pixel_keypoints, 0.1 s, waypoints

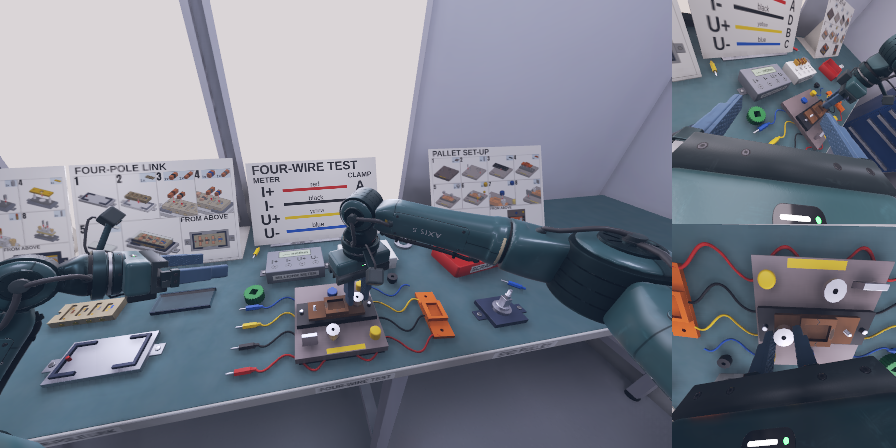R 45 154 507, 0 86 51, -91 21 -35, 25. L -242 76 445, 67 3 74, 74 7 -67, 110. Base. Camera 459, 0 -86 -51

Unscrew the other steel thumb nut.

R523538497531600500509612494 L286571499 B501500500
